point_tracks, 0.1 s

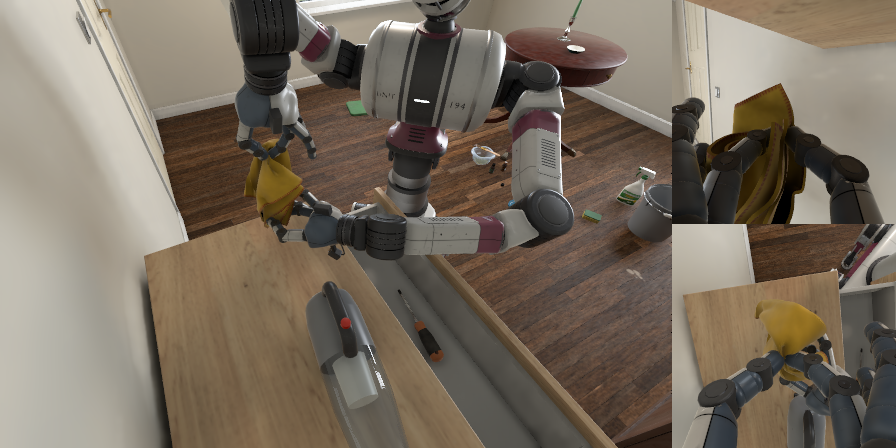R -123 -131 616, -15 50 85, 92 -25 31, 0, tips 0 -9 145, 23 78 145, 0 8 147, -23 77 145. L -123 -10 705, -92 -14 37, -36 67 -65, 0, tips 0 9 145, 23 -77 145, 0 -7 148, -23 -78 145. Camera 826, 0 -69 -73
0: (265.5, 96.2, 0.514)
1: (261.4, 151.5, 0.613)
2: (272.2, 149.5, 0.619)
3: (0.000, -0.009, 0.145)
4: (0.023, 0.078, 0.145)
5: (0.000, 0.008, 0.147)
6: (-0.023, 0.077, 0.145)
10: (328.3, 226.4, 0.661)
11: (273.1, 221.5, 0.699)
12: (277.7, 215.0, 0.711)
13: (0.000, 0.009, 0.145)
14: (0.023, -0.077, 0.145)
15: (0.000, -0.007, 0.148)
16: (-0.023, -0.078, 0.145)

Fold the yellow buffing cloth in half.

0: (267.3, 97.3, 0.514)
1: (262.6, 152.7, 0.612)
2: (273.3, 150.5, 0.619)
3: (0.000, 0.018, 0.128)
5: (0.000, -0.033, 0.117)
10: (330.8, 226.0, 0.662)
11: (275.4, 221.1, 0.699)
12: (279.8, 214.6, 0.712)
13: (0.000, -0.020, 0.127)
14: (0.023, -0.078, 0.145)
15: (0.000, 0.036, 0.115)
